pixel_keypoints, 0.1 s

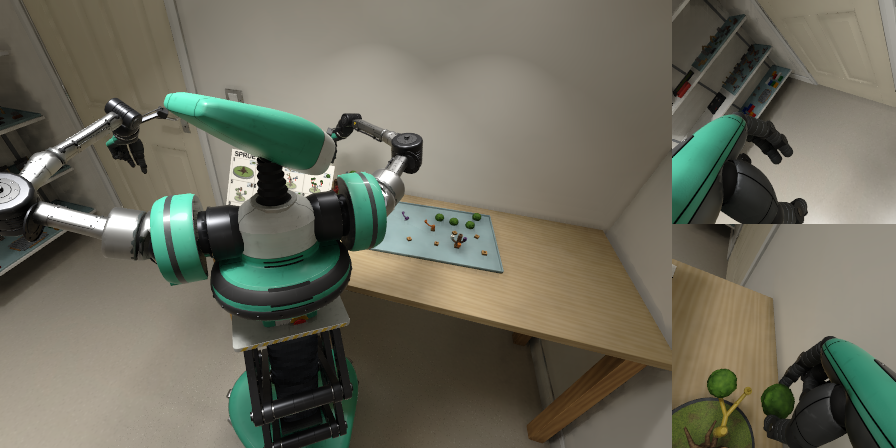R -34 -284 1367, -3 78 63, -73 -45 52, 18, tips 15 24 125, 15 70 125, 6 44 65, -10 42 58, -22 41 52. L -615 -182 987, -4 77 63, 75 44 -49, 45, tips 15 -16 124, 24 -76 125, 6 -77 125, -10 -40 66, -21 -39 59. Base. Camera 835, 3 -77 -63

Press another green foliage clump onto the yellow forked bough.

R486371516486410518483408512t500508498i501493499m500500499r500500499l501500499 L289357500310418498298406502t500500500i500500500r500500500l500500500
